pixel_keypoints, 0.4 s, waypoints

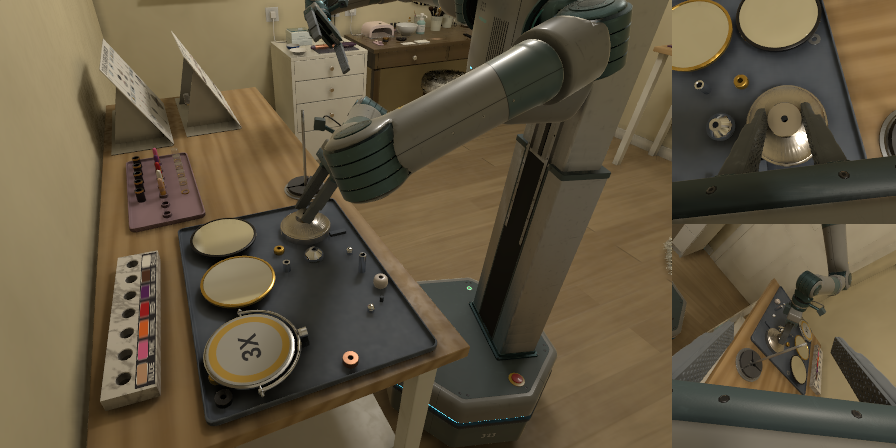R -11 -484 1203, 20 81 -55, -57 -36 -74, 128. L -74 -30 995, -55 77 32, -33 -55 77, 45. Base. Camera 614, 0 -81 -58

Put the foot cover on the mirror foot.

R487210500 L495401482464455480471474487
